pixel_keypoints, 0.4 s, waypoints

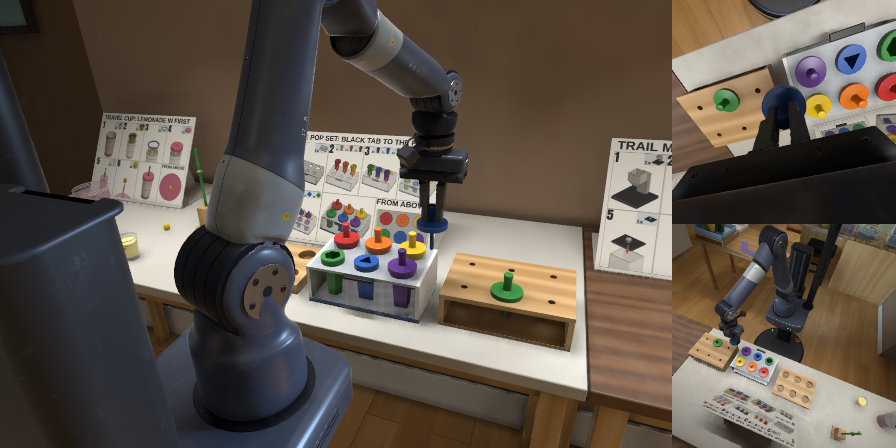R 178 -18 879, 7 90 43, -91 -12 39, 15. Base. Camera 596, -6 -90 -43

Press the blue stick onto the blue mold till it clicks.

R542386543550476542537474538 B500500500
